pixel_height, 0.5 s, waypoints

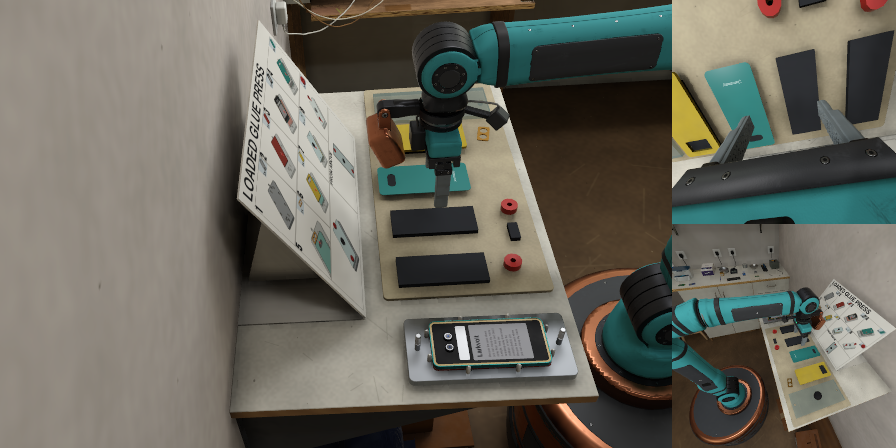R 125 755 806, 0 100 -1, 5 -1 -100, 85. Camera 832, -4 73 69, 100 5 0

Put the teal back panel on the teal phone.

R424155067501502501499
